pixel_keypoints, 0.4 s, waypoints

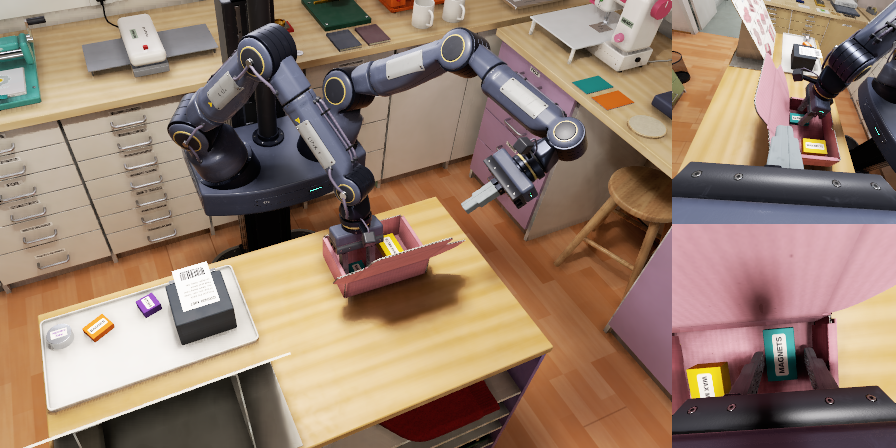R 50 102 1305, 5 82 57, -93 26 -28, 51. L 267 -36 1144, -79 56 23, -36 -74 57, 0. Base. Camera 1051, 2 -69 -73

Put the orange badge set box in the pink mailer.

R498471450519531456483548450 L682419500629466500633477500 B500500500
